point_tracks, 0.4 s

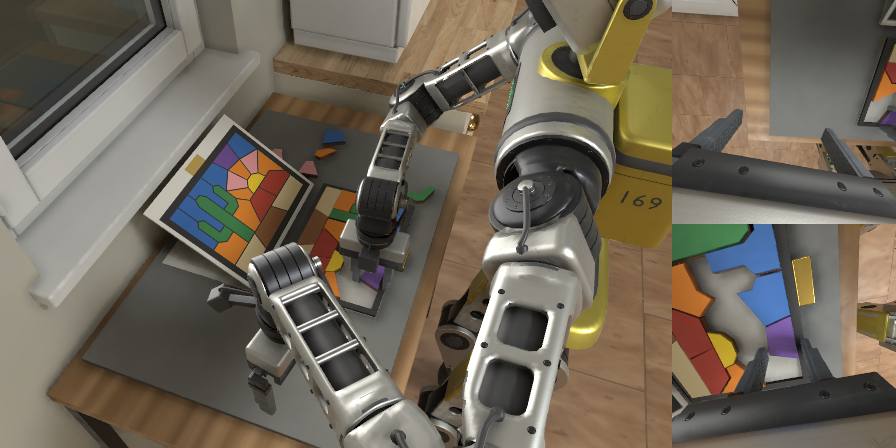R 65 99 982, -1 66 75, 95 25 -21, 46. L -58 194 722, -1 66 75, 50 -65 58, 110. Base. Camera 839, 0 -66 -75
0: (374.4, 234.6, 0.892)
1: (353.2, 272.2, 0.989)
2: (387.8, 281.9, 0.975)
10: (286.8, 320.3, 0.632)
11: (316.8, 330.0, 0.759)
12: (264.4, 407.7, 0.684)
base: (0.000, 0.000, 0.000)

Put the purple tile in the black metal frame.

0: (374.2, 234.6, 0.892)
1: (353.9, 272.4, 0.988)
2: (386.9, 281.6, 0.975)
10: (286.7, 320.2, 0.632)
11: (316.7, 330.0, 0.759)
12: (264.3, 407.7, 0.684)
